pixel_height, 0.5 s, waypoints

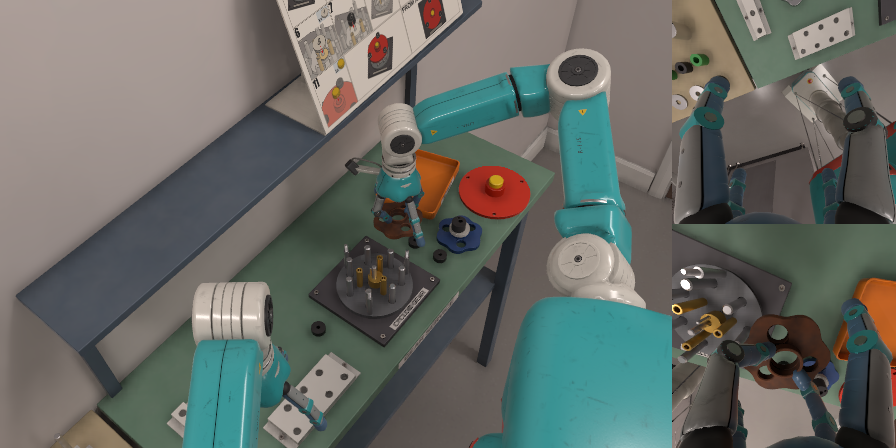R 67 989 848, 0 100 -1, 88 0 47, 28, tips 0 -20 122, 75 0 122, 0 22 122, -82 0 119. L -131 778 358, 0 100 0, 27 0 96, 126, tips 0 73 123, 73 0 123, 0 -73 123, -73 0 123. Camera 1100, -4 77 64, 100 5 0

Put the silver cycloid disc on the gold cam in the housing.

R418179069501526500485t500524485i500500500m500466477r497500498 L262409322
